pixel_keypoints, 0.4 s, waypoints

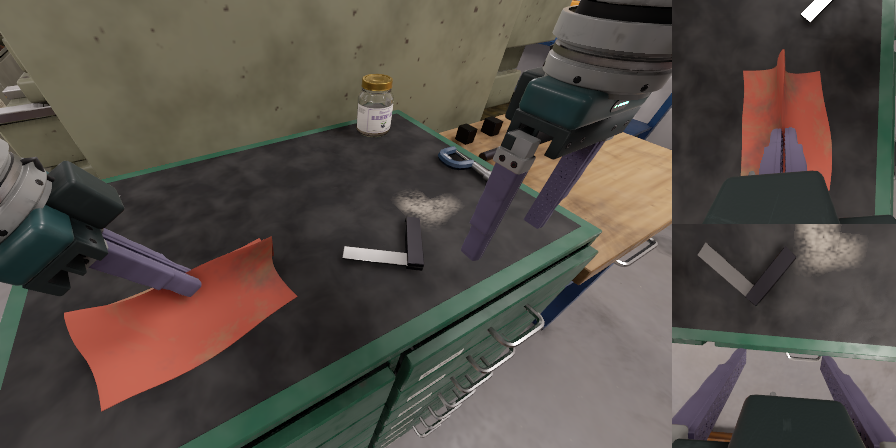R 167 5 281, 0 72 69, 88 -33 34, 80. L -150 56 285, 33 46 82, 64 53 -55, 2. Head -28 44. Camera 1191, 0 -72 -69

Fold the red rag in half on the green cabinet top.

R742321500 L204497496351590501344573493 E500500
